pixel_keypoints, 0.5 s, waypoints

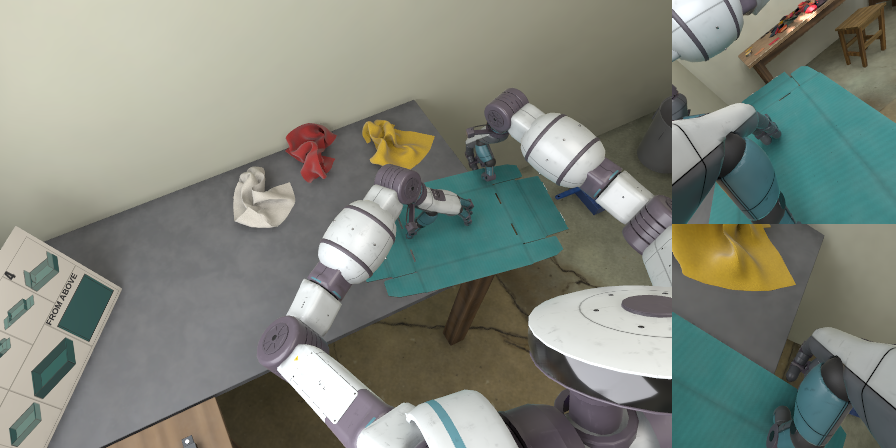R 415 -138 1558, 17 86 48, -21 -44 87, 24, tips 24 27 133, 25 89 135, 8 55 93. L 272 8 1447, 6 51 86, -96 26 -9, 119, tips 21 21 148, 30 -137 150, 6 -137 151. Base. Camera 2007, -4 -52 -85

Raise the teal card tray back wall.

R644374493651438490642428496t500500501i500500500m500500500 L606468505576515504624496505t500500500i500500500m499500501 B500500500
